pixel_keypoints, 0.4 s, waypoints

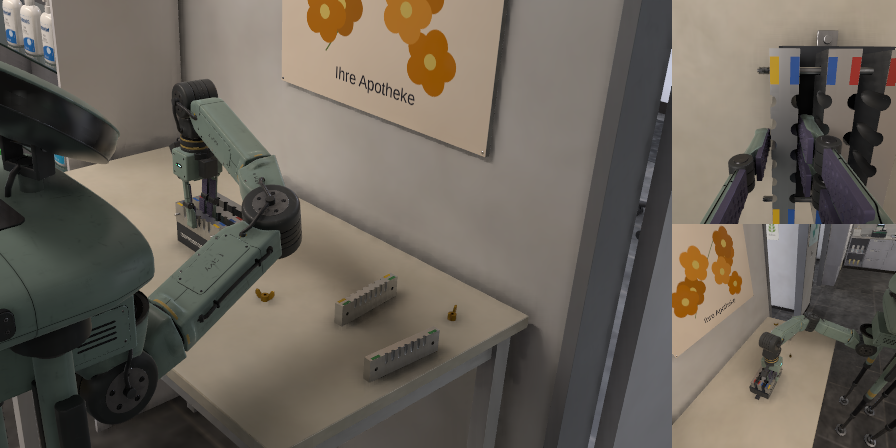R -274 -15 1725, -3 90 43, 74 -27 61, 25. Base. Camera 837, 4 -90 -44

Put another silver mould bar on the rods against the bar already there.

R359387491353475492371467492 B500500500
